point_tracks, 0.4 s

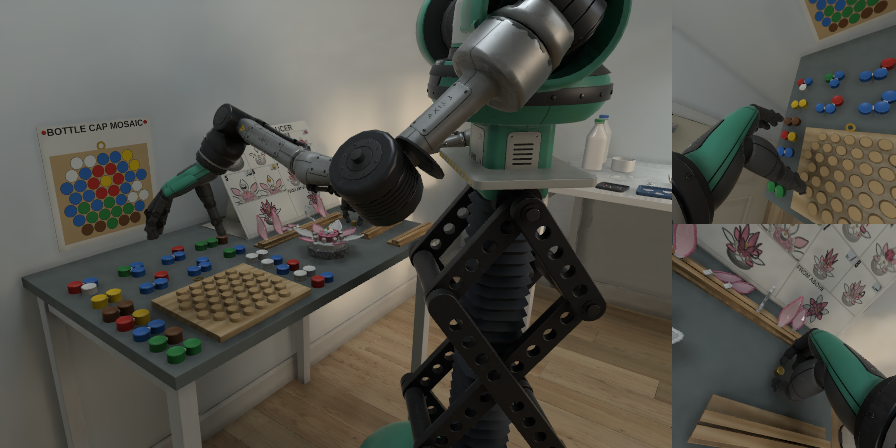R 52 -12 1453, -2 95 33, -76 -22 61, 13, tips 15 27 124, 16 67 125, 7 43 74, -10 40 66, -22 39 59. L -272 11 921, 0 95 32, 100 0 0, 96, tips 15 12 123, 21 -106 124, 4 -106 125, -13 -107 122, -28 -104 102. Base. Camera 476, 1 -95 -32
0: (354.0, 178.9, 1.414)
1: (357.3, 220.3, 1.443)
2: (348.4, 217.8, 1.464)
3: (0.015, 0.027, 0.124)
4: (0.016, 0.067, 0.125)
5: (0.007, 0.043, 0.074)
6: (-0.010, 0.040, 0.066)
7: (-0.022, 0.039, 0.059)
10: (181.6, 165.1, 0.882)
11: (219.3, 229.1, 0.921)
12: (156.5, 229.0, 0.921)
13: (0.015, 0.012, 0.123)
14: (0.021, -0.106, 0.124)
15: (0.004, -0.106, 0.125)
16: (-0.013, -0.107, 0.122)
17: (-0.028, -0.104, 0.102)
base: (0.000, 0.000, 0.000)

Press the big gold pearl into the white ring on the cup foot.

0: (354.2, 179.6, 1.415)
1: (356.7, 220.7, 1.446)
2: (349.4, 218.6, 1.463)
3: (0.015, 0.029, 0.124)
4: (0.016, 0.065, 0.125)
5: (0.007, 0.043, 0.073)
10: (181.7, 165.1, 0.882)
11: (219.3, 229.2, 0.921)
12: (156.4, 229.0, 0.921)
